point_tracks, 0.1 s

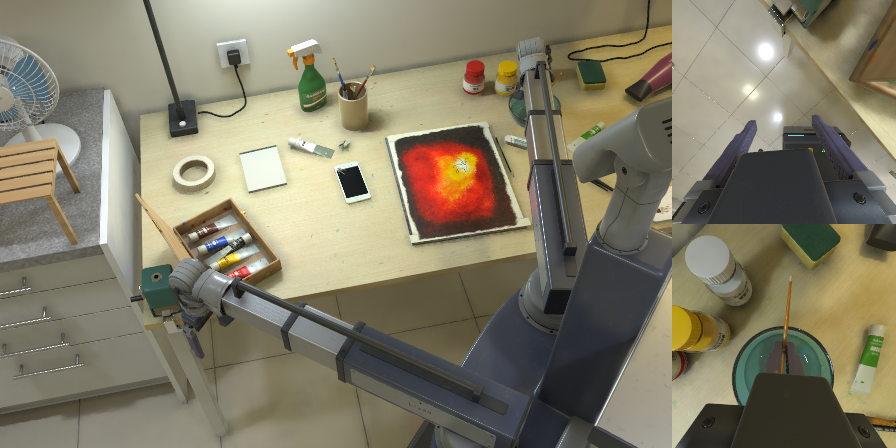R 570 -352 2052, 35 32 88, 71 52 -47, 6. L -280 255 1662, 6 62 78, 49 -70 52, 80. Camera 2222, -7 -62 -78
0: (535.9, 74.5, 1.946)
1: (536.6, 94.1, 2.058)
2: (544.4, 98.2, 2.046)
10: (199.6, 307.9, 1.569)
11: (223.1, 319.4, 1.688)
12: (197.4, 354.1, 1.636)

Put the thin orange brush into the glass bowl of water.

0: (536.3, 74.3, 1.945)
1: (536.8, 94.0, 2.057)
2: (544.9, 98.2, 2.044)
10: (199.4, 307.6, 1.568)
11: (223.0, 319.2, 1.687)
12: (197.3, 353.9, 1.635)
